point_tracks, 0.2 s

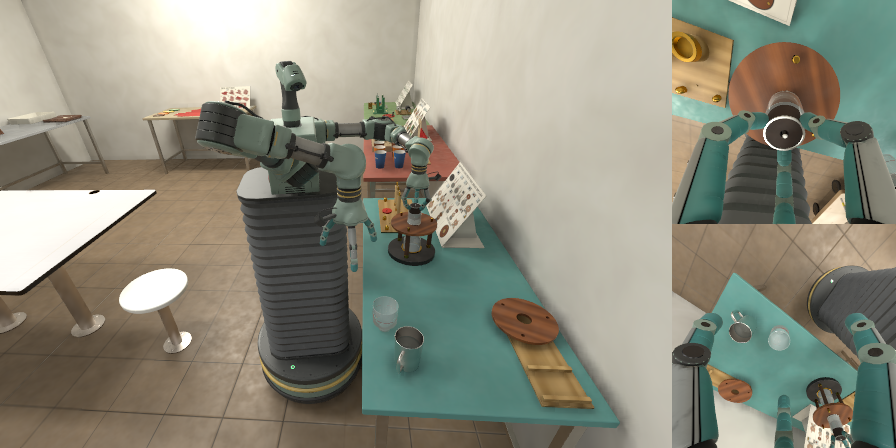R 38 64 862, 4 86 50, -8 -50 86, 142, tips 0 -82 147, 71 41 147, -71 41 147. L 335 -79 1350, 4 86 51, 70 34 -63, 42, tips 0 29 146, 25 -14 146, -26 -14 146. Base. Camera 867, -4 -86 -50
0: (348.5, 207.1, 0.801)
1: (353.2, 265.2, 0.792)
2: (346.0, 231.0, 0.932)
3: (0.000, -0.082, 0.147)
4: (0.071, 0.041, 0.147)
5: (-0.071, 0.041, 0.147)
10: (417.2, 177.8, 1.289)
11: (420.9, 206.6, 1.331)
12: (408.4, 202.2, 1.370)
13: (0.000, 0.029, 0.146)
14: (0.025, -0.014, 0.146)
15: (-0.026, -0.014, 0.146)
base: (0.000, 0.000, 0.000)

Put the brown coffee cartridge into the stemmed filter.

0: (348.5, 207.1, 0.801)
1: (353.1, 265.3, 0.792)
2: (346.0, 231.0, 0.931)
10: (417.0, 179.4, 1.293)
11: (419.3, 207.6, 1.339)
12: (409.8, 204.2, 1.369)
13: (0.000, 0.018, 0.142)
14: (0.012, -0.005, 0.141)
15: (-0.012, -0.005, 0.140)
base: (0.000, 0.000, 0.001)
